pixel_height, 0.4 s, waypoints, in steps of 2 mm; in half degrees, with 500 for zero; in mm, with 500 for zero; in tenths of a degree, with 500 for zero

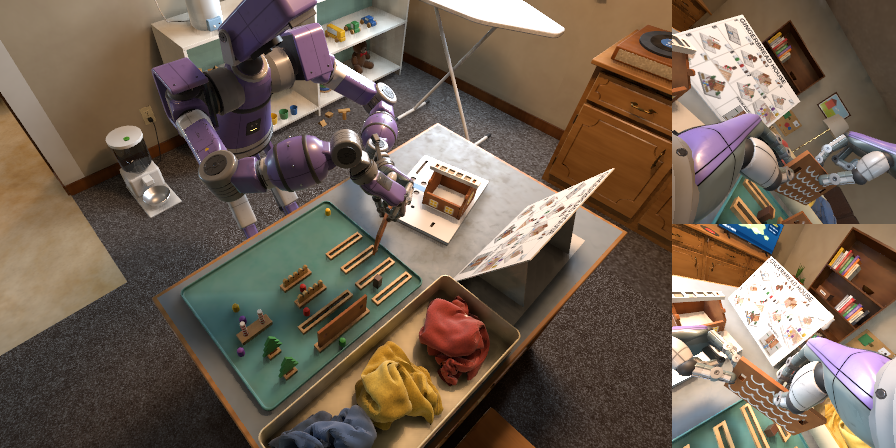R 124 782 708, 1 100 1, 95 0 -30, 4, tips 15 36 125, 24 56 126, 5 55 126, -10 43 56. L 149 817 783, -33 0 -94, -94 -5 33, 1, tips 15 -38 124, 23 -54 126, 6 -54 125, -10 -41 58. Base. Camera 1816, 0 76 65, 100 1 0

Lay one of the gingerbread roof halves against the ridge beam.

R386213517500500500510t500494500i500507500m500507500r500499501 L392201499500500500499t503471486i497517493m499514492r500499498 B500500500
